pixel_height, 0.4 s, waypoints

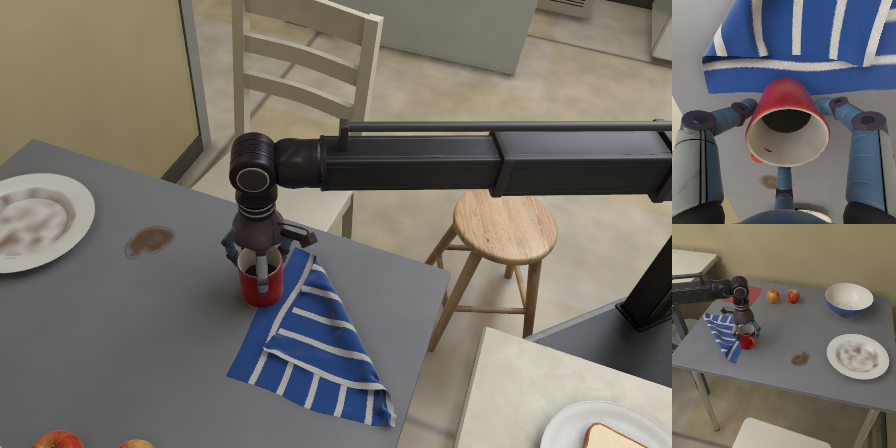R -92 825 649, 0 100 0, -78 0 -63, 72, tips 0 -41 146, 39 25 146, -38 23 147. Camera 897, 4 73 68, 100 -5 0

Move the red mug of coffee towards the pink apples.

R261267071500500500502t500499500i501501500m499500501
